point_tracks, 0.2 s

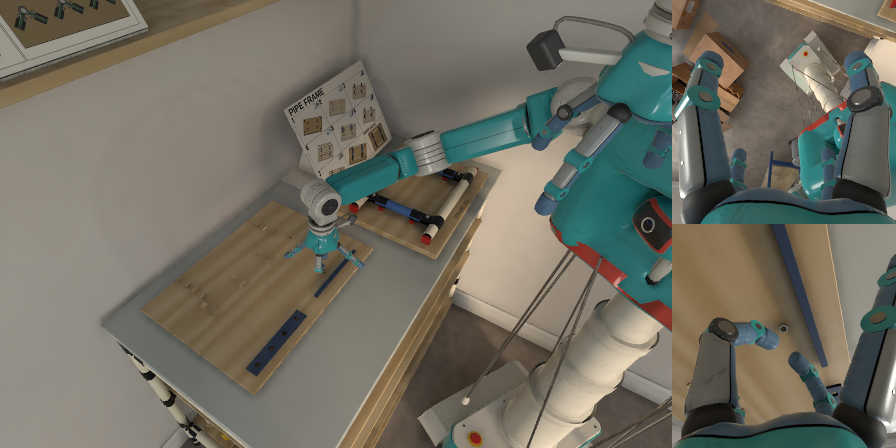R -33 98 1003, 0 72 70, -19 68 -70, 17, tips 0 -15 111, 96 0 108, 0 15 111, -92 0 112. L 246 -41 366, 0 72 70, -45 -62 64, 126, tips 0 73 123, 73 0 123, 0 -73 123, -73 0 123. Base. Camera 1616, 0 -72 -70
0: (320.9, 228.2, 0.919)
1: (323.6, 256.4, 1.016)
2: (320.5, 267.6, 0.990)
3: (0.000, -0.015, 0.111)
4: (0.096, 0.000, 0.108)
5: (0.000, 0.015, 0.111)
6: (-0.092, 0.000, 0.112)
10: (682.8, 43.8, 0.282)
11: (540.9, 139.4, 0.413)
12: (683.7, 228.4, 0.320)
13: (0.000, 0.073, 0.123)
14: (0.073, 0.000, 0.123)
15: (0.000, -0.073, 0.123)
16: (-0.073, 0.000, 0.123)
base: (0.000, 0.000, 0.000)

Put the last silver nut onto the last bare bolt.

0: (320.8, 229.1, 0.922)
1: (325.0, 257.5, 1.018)
2: (318.8, 267.9, 0.993)
4: (0.096, 0.000, 0.109)
6: (-0.096, 0.000, 0.108)
10: (682.9, 43.8, 0.282)
11: (541.0, 139.4, 0.413)
12: (683.8, 228.4, 0.320)
